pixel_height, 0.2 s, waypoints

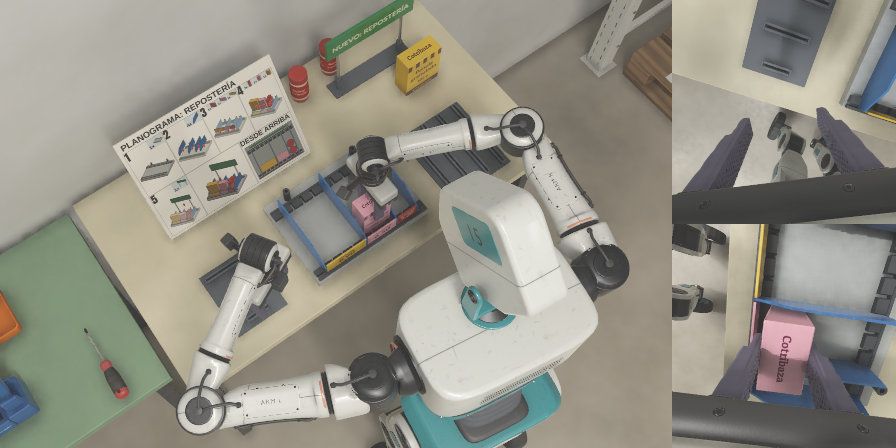R 35 1729 782, 0 100 0, -58 0 81, 49. L -183 1660 540, 0 100 0, 47 0 88, 80. Base. Camera 1852, -3 92 39, 100 3 0

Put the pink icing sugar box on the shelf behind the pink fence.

R370205124500500500517 L271295192 B500500500
